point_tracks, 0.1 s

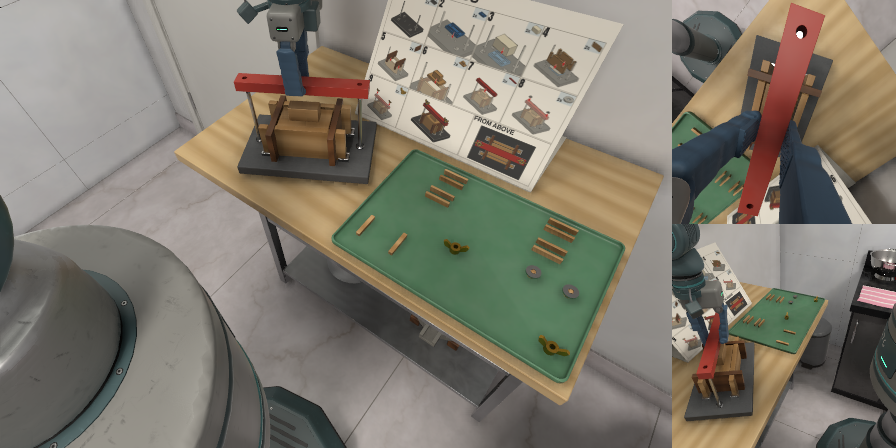R -67 -269 761, 5 62 79, 16 -78 60, 29. Camera 1412, -5 -60 -80
0: (290.3, 13.0, 0.667)
1: (296.0, 86.2, 0.746)
2: (301.6, 71.3, 0.776)

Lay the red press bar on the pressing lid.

0: (290.7, 16.3, 0.671)
1: (298.0, 84.2, 0.759)
2: (300.3, 78.1, 0.771)
